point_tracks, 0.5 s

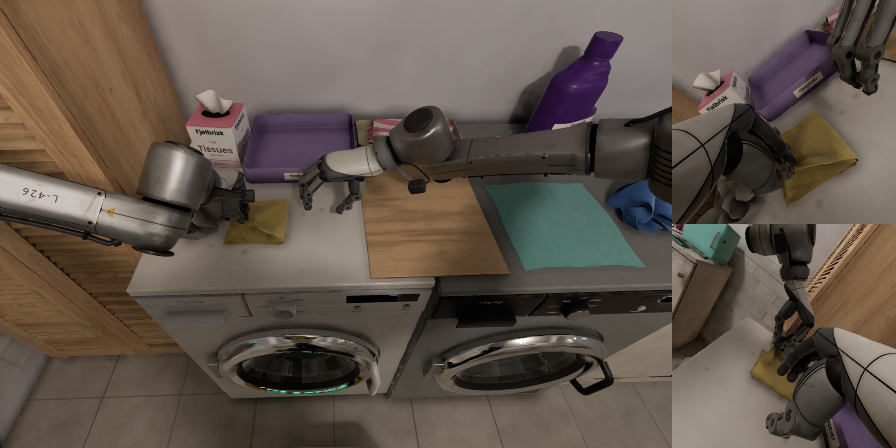R -21 -37 655, -35 61 71, -94 -23 -26, 50, tips 13 18 134, 25 84 136, 7 84 135, -11 84 131. L -193 -12 652, 0 66 76, 0 76 -66, 0, tips 19 -50 131, 24 -59 135, 6 -58 134, -11 -55 131. Base. Head 0 49. Camera 552, 0 -66 -76
0: (346.7, 159.8, 0.570)
1: (340.5, 208.6, 0.664)
2: (307.8, 200.1, 0.646)
3: (0.013, 0.018, 0.134)
4: (0.025, 0.084, 0.136)
5: (0.007, 0.084, 0.135)
6: (-0.011, 0.084, 0.131)
10: (223.2, 170.5, 0.561)
11: (237.8, 220.8, 0.645)
12: (239.7, 213.4, 0.658)
13: (0.019, -0.050, 0.131)
14: (0.024, -0.059, 0.135)
15: (0.006, -0.058, 0.134)
16: (-0.011, -0.055, 0.131)
base: (0.000, 0.000, 0.000)
head: (0.000, 0.851)

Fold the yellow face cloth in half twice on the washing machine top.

0: (346.6, 159.7, 0.570)
1: (340.4, 208.5, 0.664)
2: (307.8, 200.1, 0.646)
4: (0.025, 0.084, 0.135)
10: (225.0, 158.0, 0.542)
11: (240.3, 210.0, 0.629)
12: (242.2, 202.4, 0.642)
13: (0.019, -0.059, 0.127)
14: (0.023, -0.049, 0.131)
15: (0.006, -0.056, 0.133)
16: (-0.011, -0.055, 0.132)
